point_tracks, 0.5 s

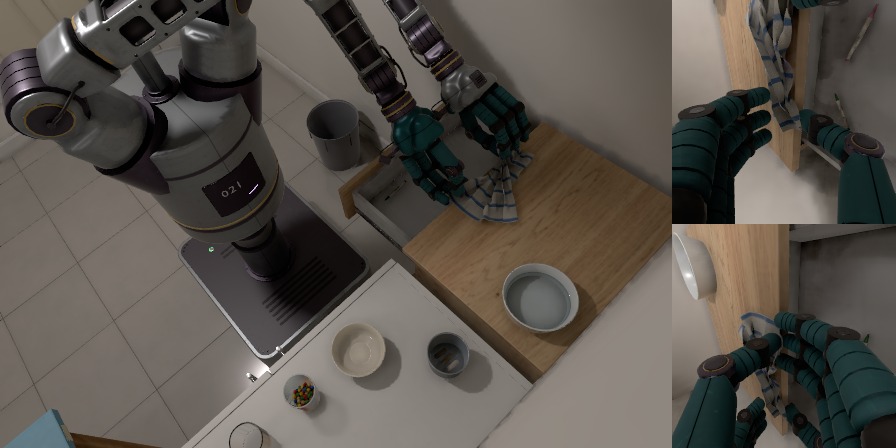R 302 -95 1228, 58 77 27, -34 -7 94, 0, tips 0 -19 232, 37 -1 232, 0 9 236, -37 -2 232. L 444 -213 1251, 62 78 12, -25 4 97, 39, tips 0 35 232, 37 -32 235, 0 -33 235, -37 -33 235. Camera 1220, -15 -49 -86
0: (426.3, 149.5, 1.196)
1: (453.0, 186.6, 1.219)
2: (448.7, 186.6, 1.238)
3: (0.000, -0.019, 0.232)
4: (0.037, -0.001, 0.232)
5: (0.000, 0.009, 0.236)
6: (-0.037, -0.002, 0.232)
10: (476.1, 106.5, 1.236)
11: (495.9, 145.2, 1.279)
12: (509.2, 140.6, 1.222)
13: (0.000, 0.035, 0.232)
14: (0.037, -0.032, 0.235)
15: (0.000, -0.033, 0.235)
16: (-0.037, -0.033, 0.235)

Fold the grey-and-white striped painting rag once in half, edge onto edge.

0: (426.3, 149.4, 1.196)
1: (453.0, 186.6, 1.219)
2: (448.6, 186.6, 1.238)
3: (0.000, -0.005, 0.227)
5: (0.000, -0.002, 0.232)
10: (475.0, 106.9, 1.241)
11: (496.1, 145.0, 1.279)
12: (506.4, 141.4, 1.234)
13: (0.000, 0.025, 0.230)
14: (0.037, -0.026, 0.234)
15: (0.000, -0.027, 0.234)
16: (-0.037, -0.027, 0.234)
